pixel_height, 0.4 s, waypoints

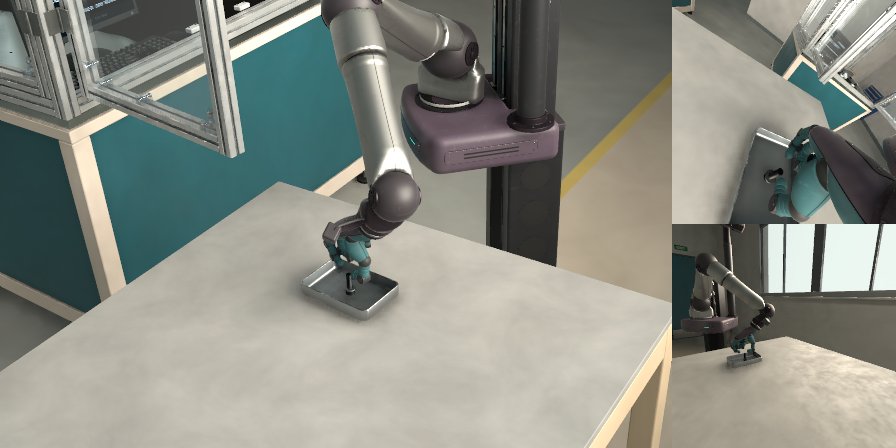R -51 912 1302, -3 100 4, -57 -5 82, 18, tips 17 24 107, 17 70 108, 6 44 74, -10 40 65, -22 40 57. Camera 954, -4 53 85, 100 8 0

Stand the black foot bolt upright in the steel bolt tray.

R345238113500500500501t500500500i500500500m500500500r500500500l500500502
